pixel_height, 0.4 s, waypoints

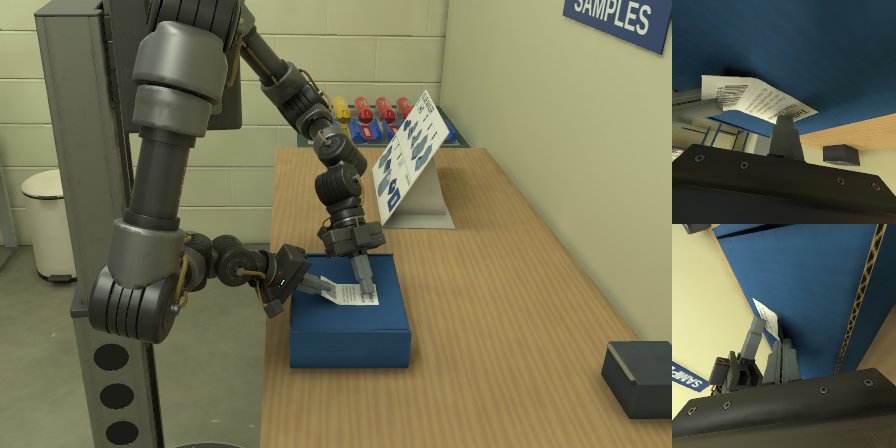R -8 659 1102, 77 49 41, -53 85 -2, 0. L 77 663 1113, 28 79 -55, 89 0 46, 0. Base. Camera 757, 1 43 90, 100 -3 0

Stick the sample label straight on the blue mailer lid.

R323286100500500500515 L366289088500500500501 B500500500
